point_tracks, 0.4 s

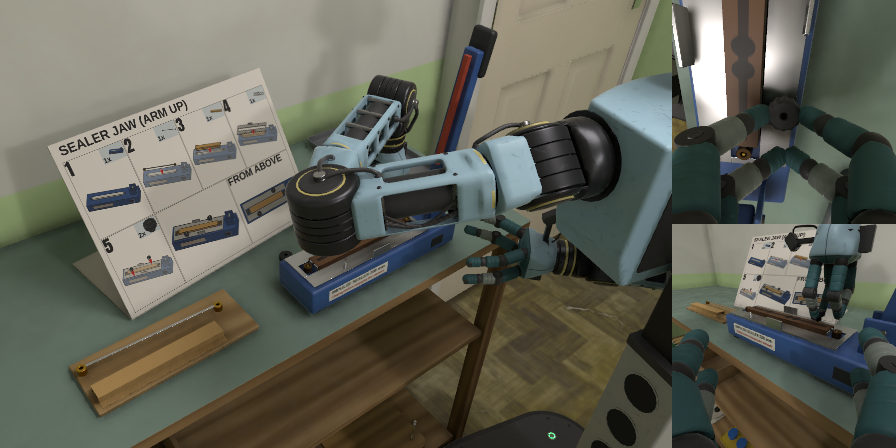R 233 37 1048, -98 -13 13, 18 -60 78, 112, tips 19 -66 131, 19 66 131, -19 66 131, -19 -66 131. L 82 -30 1136, -3 79 62, -70 -46 55, 18, tips 19 17 130, 19 -17 131, -19 -4 126, -19 7 127. Base. Camera 757, 4 -79 -62
0: (544.4, 254.2, 1.032)
1: (471.5, 270.1, 0.997)
2: (472.5, 221.2, 1.099)
3: (0.019, -0.066, 0.131)
4: (0.019, 0.066, 0.131)
5: (-0.019, 0.066, 0.131)
6: (-0.019, -0.066, 0.131)
10: (385.1, 150.8, 1.062)
11: (372.1, 202.1, 1.146)
12: (387.3, 211.3, 1.126)
13: (0.019, 0.017, 0.130)
14: (0.019, -0.017, 0.131)
15: (-0.019, -0.004, 0.126)
16: (-0.019, 0.007, 0.127)
base: (0.000, 0.000, 0.000)

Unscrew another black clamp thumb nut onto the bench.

0: (544.4, 254.2, 1.033)
1: (471.5, 270.1, 0.997)
2: (472.4, 221.1, 1.099)
10: (379.0, 149.0, 1.066)
11: (367.7, 203.9, 1.141)
12: (380.2, 205.5, 1.139)
13: (0.019, 0.002, 0.124)
14: (0.019, 0.007, 0.120)
15: (-0.019, 0.007, 0.120)
16: (-0.019, -0.005, 0.122)
